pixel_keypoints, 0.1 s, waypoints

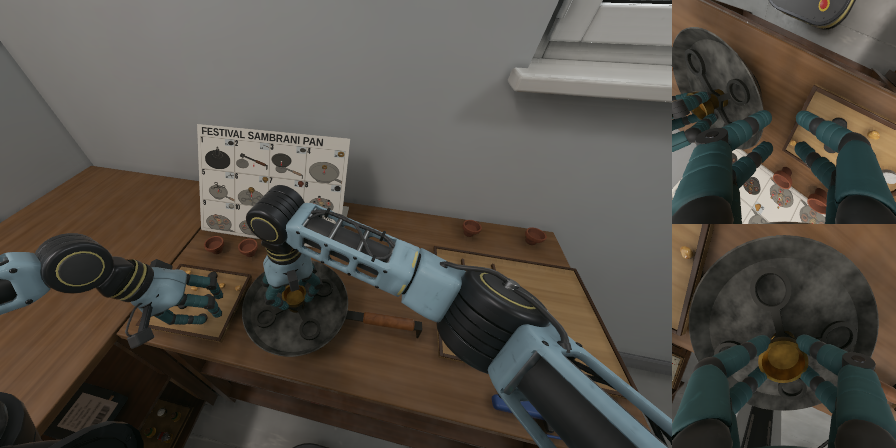R -86 142 546, 0 71 71, 94 -24 24, 24, tips 19 -21 130, 19 20 130, -19 23 131, -19 -24 131. L -248 160 513, 42 50 75, -89 41 23, 23, tips 19 19 131, 19 -20 131, -19 -19 131, -19 20 131. Base. Head 12 45. Camera 583, 0 -71 -71

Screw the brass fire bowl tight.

R450549497450604502464598495t499522491i502466482m502460477r502540478 L313591501362628501381615498t500500500i500500500m500499500r500500500 B500500500 E502500
